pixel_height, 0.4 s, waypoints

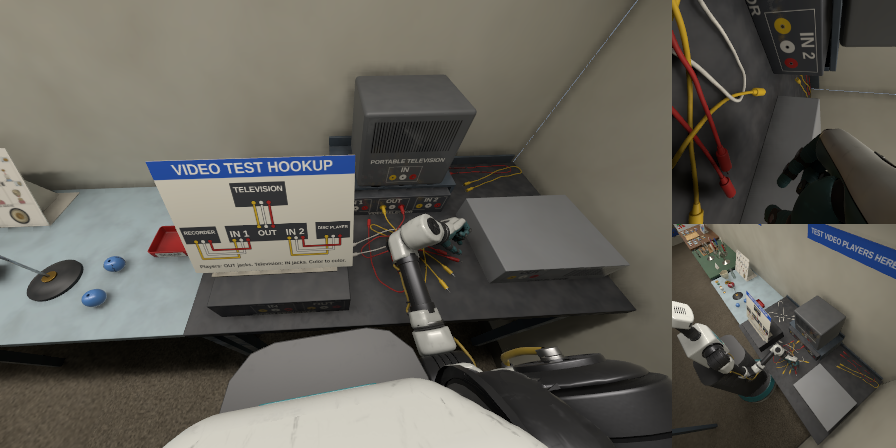R 373 584 356, 70 66 -28, 38 0 93, 10, tips 16 29 124, 15 65 126, 6 44 74, -10 40 66, -21 39 60. Base. Head -9 52. Camera 661, 0 80 60, 100 0 0

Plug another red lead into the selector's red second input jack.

R451258009499494494499t500500500i501500500m500500499r500500500l500500500 B500500500
